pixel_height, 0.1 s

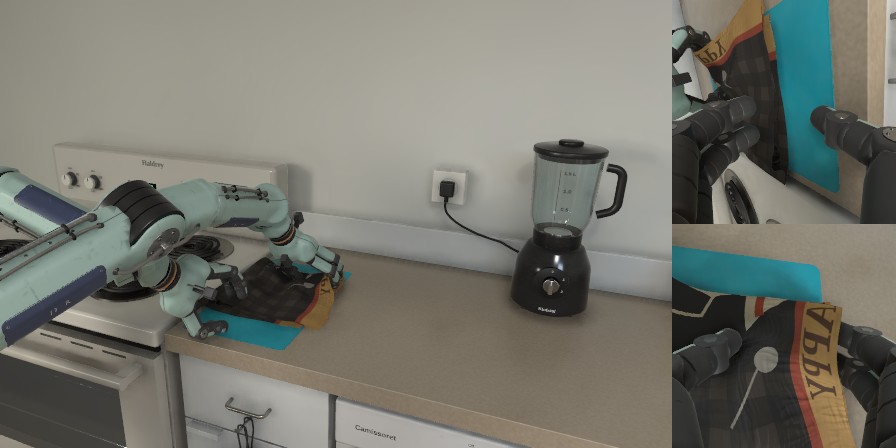R -44 537 1189, 37 78 51, 90 -15 -41, 78, tips 0 -52 176, 15 49 178, -15 49 178. L -213 506 963, 43 66 62, -30 75 -59, 50, tips 0 37 177, 15 -35 178, -15 -36 178. Camera 569, 0 32 95, 100 -1 0

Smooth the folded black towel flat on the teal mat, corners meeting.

R315277028499500501512t500490500i500505500m500505500 L226306063500500500501t500501500i500500500m500500500
